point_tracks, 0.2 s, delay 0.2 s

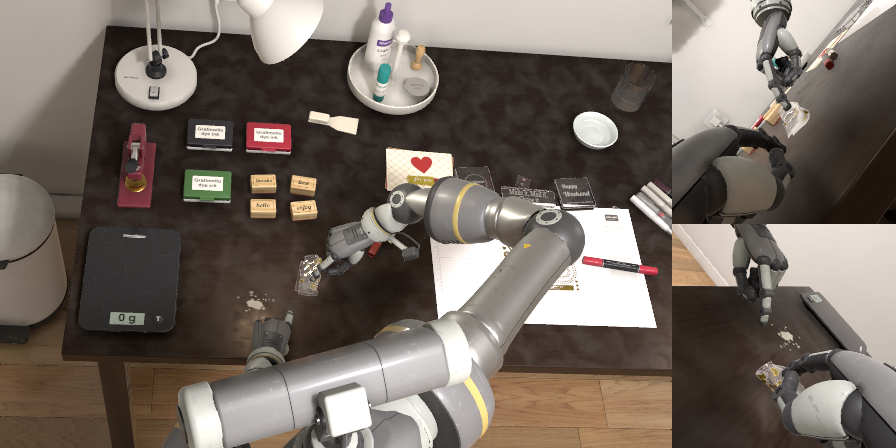R 4 85 1855, -21 57 80, -94 12 -33, 0, tips 28 66 79, 24 92 102, 5 34 54, -8 31 50, -19 31 46. L -109 210 1786, -13 16 98, -24 95 -19, 0, tips 27 -66 80, 24 -92 102, 5 -33 54, -8 -32 50, -18 -32 46. Camera 2360, 12 -56 -82
0: (351.3, 232.6, 1.759)
1: (342.3, 267.4, 1.858)
2: (332.4, 268.9, 1.851)
3: (0.028, 0.066, 0.079)
4: (0.024, 0.092, 0.102)
5: (0.005, 0.034, 0.054)
6: (-0.008, 0.031, 0.050)
7: (-0.019, 0.031, 0.046)
10: (280.1, 335.2, 1.669)
11: (273.8, 343.7, 1.784)
12: (276.6, 333.0, 1.788)
13: (0.027, -0.066, 0.080)
14: (0.024, -0.092, 0.102)
15: (0.005, -0.033, 0.054)
16: (-0.008, -0.032, 0.050)
17: (-0.018, -0.032, 0.046)

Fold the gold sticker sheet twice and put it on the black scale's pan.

0: (351.3, 232.6, 1.759)
1: (342.3, 267.4, 1.858)
2: (332.4, 268.8, 1.852)
3: (0.027, 0.066, 0.080)
4: (0.025, 0.092, 0.102)
6: (-0.008, 0.031, 0.049)
7: (-0.018, 0.031, 0.046)
10: (288.5, 310.6, 1.703)
11: (282.9, 320.5, 1.819)
12: (286.1, 310.1, 1.822)
13: (0.027, -0.066, 0.079)
15: (0.004, -0.033, 0.054)
16: (-0.008, -0.032, 0.049)
17: (-0.019, -0.031, 0.046)
